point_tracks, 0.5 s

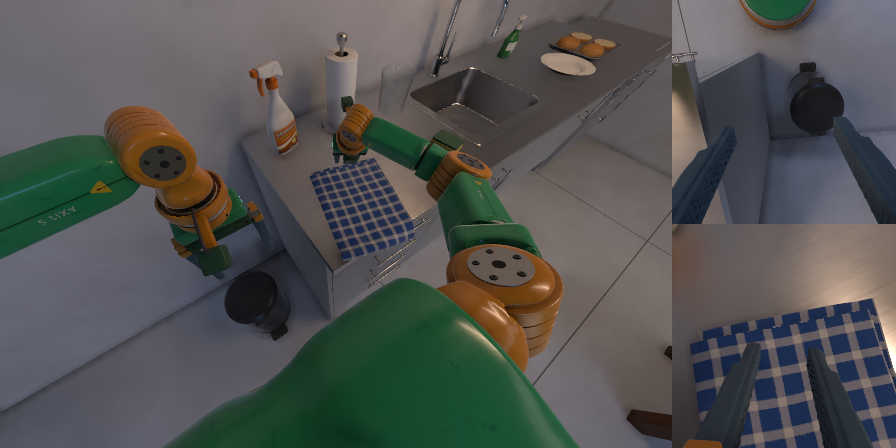R 28 -187 647, -5 0 100, 100 -3 5, 38. L -157 58 384, 0 54 84, -82 48 -31, 80. Head -35 57. Camera 1445, 0 -54 -84
0: (349.1, 143.7, 0.527)
1: (334.5, 158.4, 0.646)
2: (354.5, 158.0, 0.649)
10: (210.9, 217.6, 0.282)
11: (214.7, 272.7, 0.368)
12: (270.2, 242.0, 0.399)
head: (-0.605, 1.003)

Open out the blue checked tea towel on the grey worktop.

0: (356.4, 145.0, 0.540)
1: (342.3, 158.1, 0.660)
2: (362.0, 158.7, 0.660)
10: (210.8, 217.9, 0.282)
11: (214.8, 272.9, 0.368)
12: (270.2, 242.1, 0.399)
